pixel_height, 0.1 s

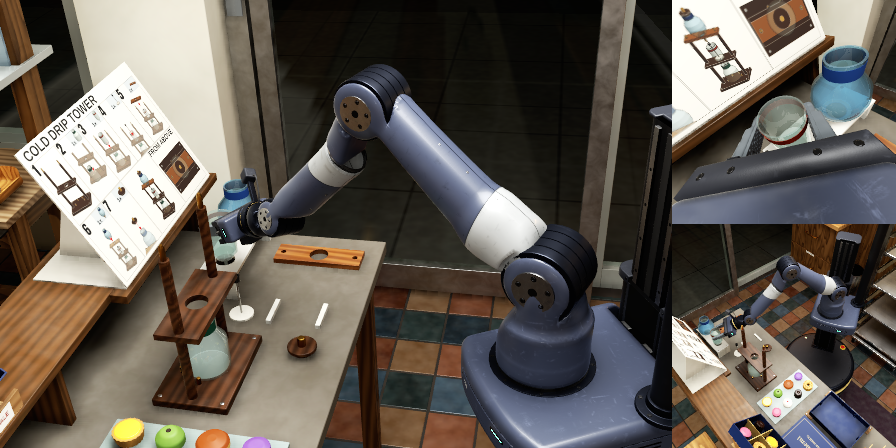R -297 886 1438, -65 42 63, 69 0 72, 57. Base. Camera 1031, -3 53 85, 100 7 0

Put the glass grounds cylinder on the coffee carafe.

R215213170500500500490 B500500500
